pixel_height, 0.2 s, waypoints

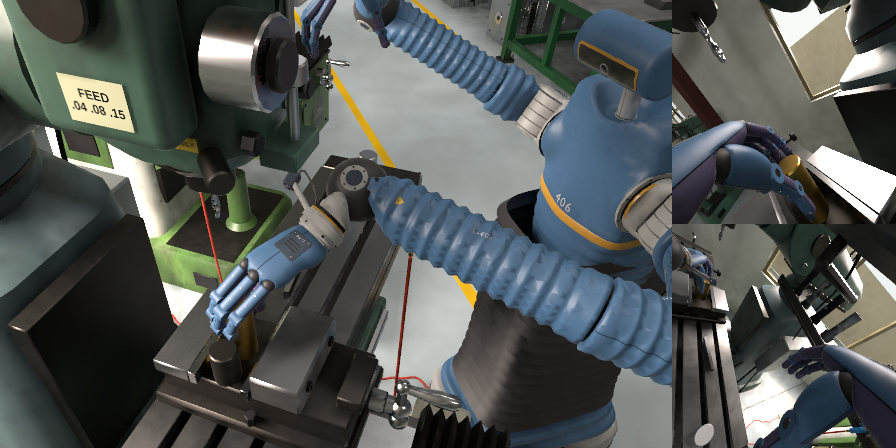R 27 382 963, 0 100 -2, -96 -1 -28, 116, tips 15 -27 139, 23 110 142, 6 111 142, -11 111 137. L -129 575 494, -46 88 -12, 54 38 75, 65, tips 15 -1 143, 23 -82 142, 6 -82 142, -10 -82 138. Camera 733, 0 64 77, 100 0 0

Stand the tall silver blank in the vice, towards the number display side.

R352060322490490502493t500508502i500492500m500492500r500492500 L246305188500500500499t500501500i500499500m500500501
